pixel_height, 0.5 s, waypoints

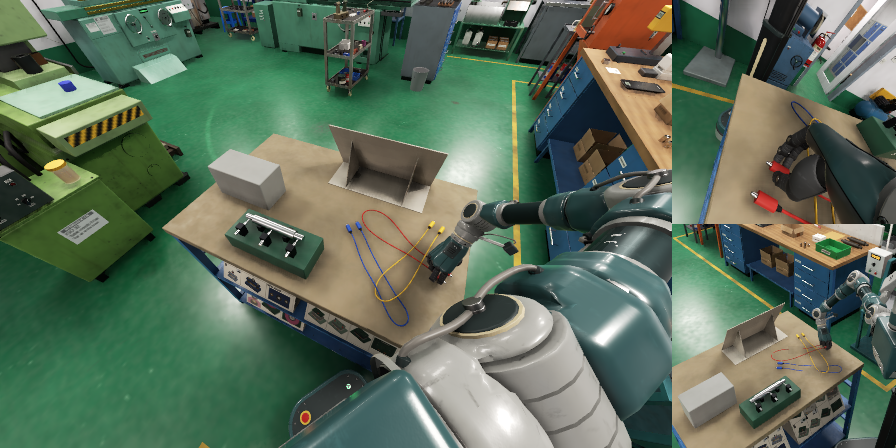R 326 661 301, 4 100 -6, -78 0 -62, 8, tips 15 35 124, 25 58 125, 6 59 125, -9 41 58, -21 41 52. Base. Head -30 52. Camera 687, 0 79 61, 100 0 0

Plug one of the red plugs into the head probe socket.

R433259087500505499492t504531486i496484493m499487493r499501499l500500500 B500500500 E501500
